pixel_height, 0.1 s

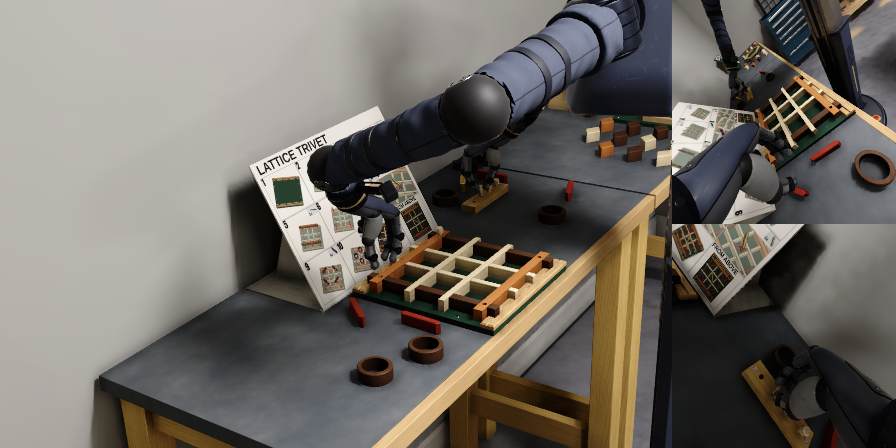R 285 818 2095, 0 100 -1, -97 0 25, 5, tips 16 38 124, 23 57 124, 6 58 125, -10 41 57, -21 40 52. L 37 724 1532, 0 100 0, -63 0 -78, 23, tips 15 -28 124, 24 -66 126, 6 -66 126, -10 -40 66, -21 -39 59. Base. Camera 866, -2 39 92, 100 6 0

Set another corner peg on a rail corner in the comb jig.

R481179060500500500495t499513495i499494498m501492496r499501499l500500500 L381257142500500500501t500500500i500500500m500499500r500499500l500500499 B500500500
